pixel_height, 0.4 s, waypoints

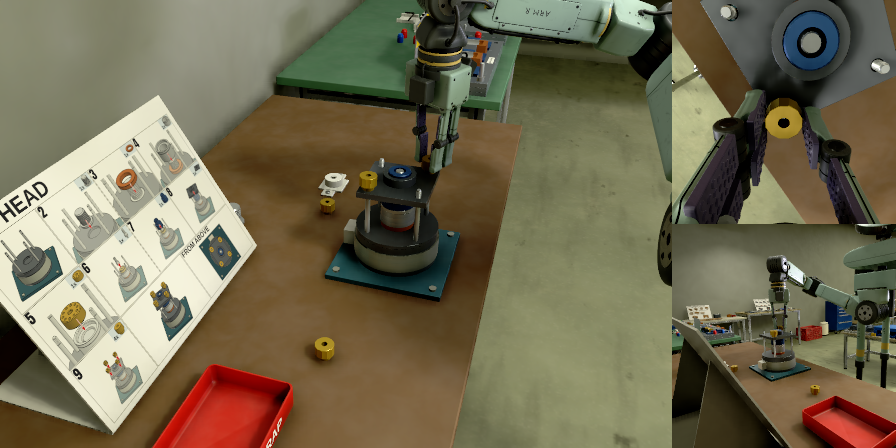R 147 459 902, 0 100 1, -70 0 72, 26. Base. Camera 643, 0 55 84, 100 1 0

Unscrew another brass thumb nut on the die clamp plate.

R431153184499397499492 B500500500
